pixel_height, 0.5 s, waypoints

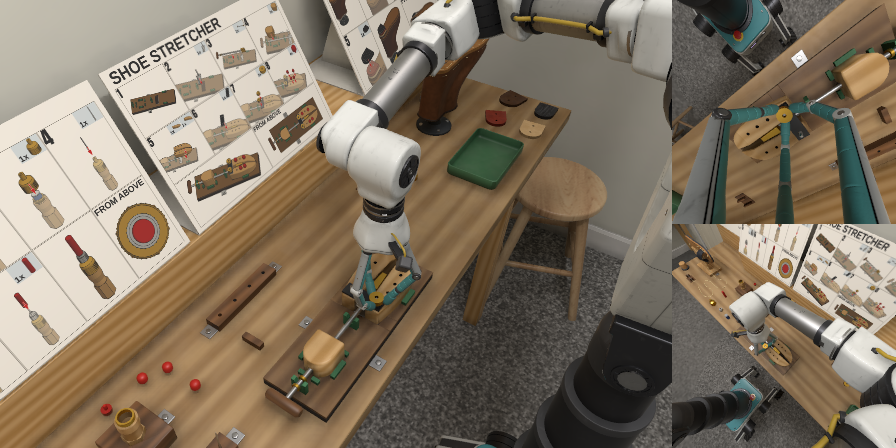R 68 765 616, 0 100 0, -98 0 19, 19, tips 0 -15 199, 15 7 199, -12 10 199. Base. Camera 835, 0 69 72, 100 0 0

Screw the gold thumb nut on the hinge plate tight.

R376297069500645501485t500516495i477492491m517484491
